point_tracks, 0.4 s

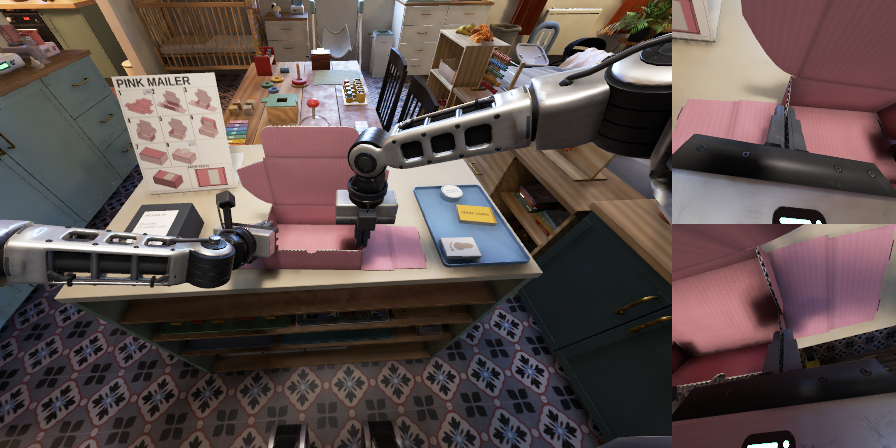R 55 36 526, 0 71 71, 100 1 -1, 2. L -160 4 565, 14 -26 96, 99 11 -11, 2. Base. Camera 478, 0 -66 -75
0: (365.2, 196.3, 0.441)
1: (355.3, 239.7, 0.526)
2: (365.4, 239.7, 0.526)
10: (239.9, 242.1, 0.451)
11: (270.9, 225.3, 0.564)
12: (261.8, 224.2, 0.566)
base: (0.000, 0.000, 0.000)

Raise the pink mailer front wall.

0: (364.5, 195.5, 0.442)
1: (350.6, 239.2, 0.527)
2: (369.1, 239.4, 0.526)
10: (241.5, 245.3, 0.456)
11: (271.6, 228.6, 0.570)
12: (263.4, 227.6, 0.573)
